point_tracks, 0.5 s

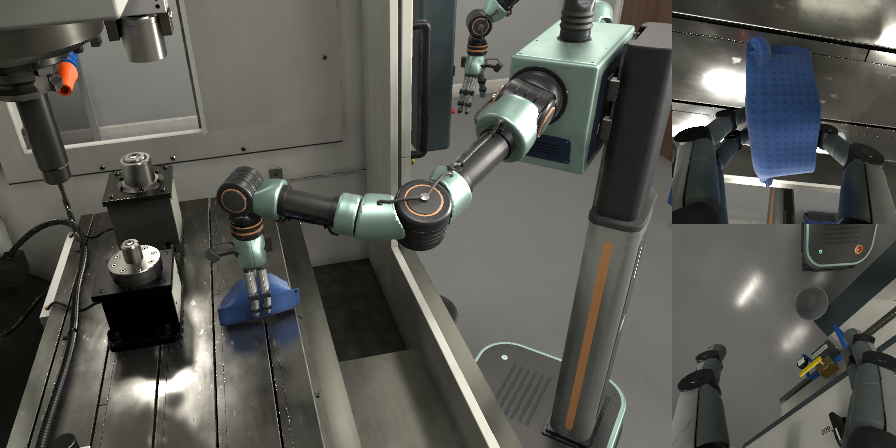R 425 -381 1878, 5 85 53, -56 46 -69, 126, tips 0 -75 146, 12 74 147, -12 74 147. L -155 141 1196, 5 85 53, -27 -49 83, 56, tips 0 34 146, 12 -41 146, -12 -38 147. Camera 1693, -5 -85 -53
0: (475.2, 61.5, 1.815)
1: (481.9, 92.3, 1.928)
2: (462.8, 107.7, 1.828)
3: (0.000, -0.075, 0.146)
4: (0.012, 0.074, 0.147)
5: (-0.012, 0.074, 0.147)
10: (248.7, 244.0, 1.133)
11: (253.3, 283.5, 1.227)
12: (259.7, 306.4, 1.164)
13: (0.000, 0.034, 0.146)
14: (0.012, -0.041, 0.146)
15: (-0.012, -0.038, 0.147)

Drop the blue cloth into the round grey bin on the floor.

0: (475.2, 61.5, 1.815)
1: (481.9, 92.4, 1.929)
2: (462.8, 107.7, 1.828)
10: (246.7, 212.8, 1.138)
11: (249.4, 255.8, 1.229)
12: (254.6, 274.9, 1.173)
13: (0.000, 0.027, 0.145)
14: (0.012, -0.040, 0.146)
15: (-0.012, -0.037, 0.147)
